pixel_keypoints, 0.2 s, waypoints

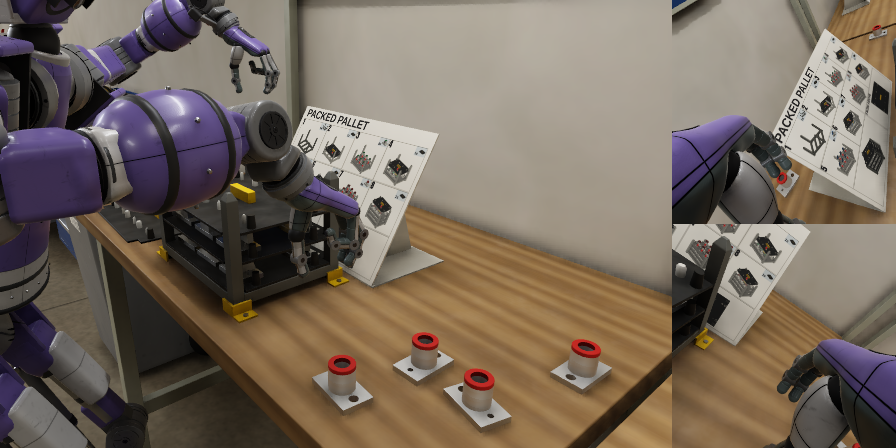R -15 52 728, 1 93 37, 83 -21 52, 54, tips 15 12 124, 23 81 125, 6 81 125, -10 40 66. L -195 -322 1231, 0 94 35, -99 -5 13, 53, tips 15 -13 125, 24 -81 125, 7 -81 125, -10 -40 66. Base. Camera 451, 0 -93 -36

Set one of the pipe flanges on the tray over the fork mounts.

R497469434471610434522586440t500500500i500500500m500500500r500500500 L414215500403295500431296500t500501500i500500500m500500500r500500500 B500500500
